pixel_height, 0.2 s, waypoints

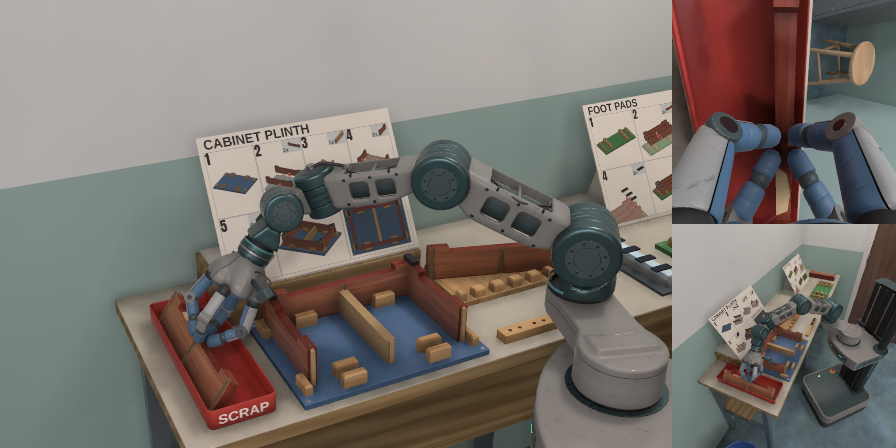R -237 827 1259, -53 80 -26, -82 -42 38, 17, tips 0 -18 155, 19 0 155, 0 18 156, -18 0 155. Base. Camera 885, 0 44 90, 100 1 0

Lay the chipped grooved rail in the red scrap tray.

R204333059500500500508t500488501i508500499m500508499r492500499 B500500500
